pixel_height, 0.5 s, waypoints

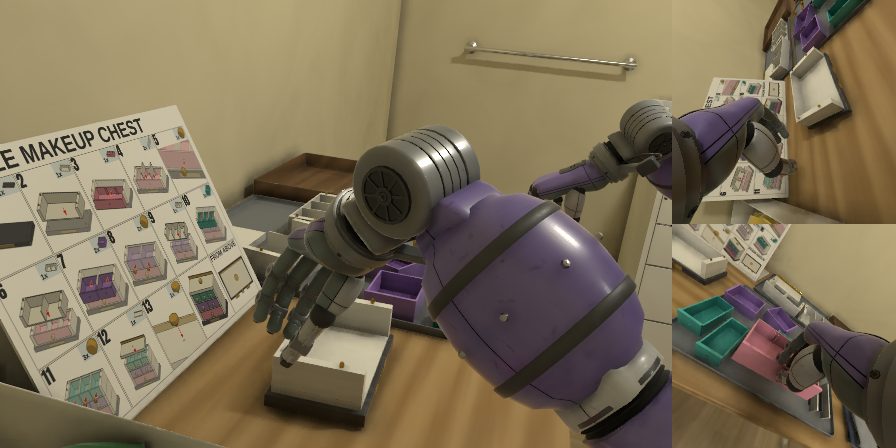R 354 328 979, -5 100 3, -95 -5 32, 0, tips 15 40 123, 26 53 125, 6 54 126, -10 43 56. L -17 298 550, -42 90 -6, 15 0 -99, 36, tips 15 -21 124, 21 -73 125, 4 -72 125, -13 -72 121. Base. Camera 426, 3 32 95, 100 -9 0

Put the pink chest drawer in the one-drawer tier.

R543239103507500511500t506534482i493482490m498479487r500499500 L289337128500500500501t500501500i500500500m500500500r500500500 B500500500
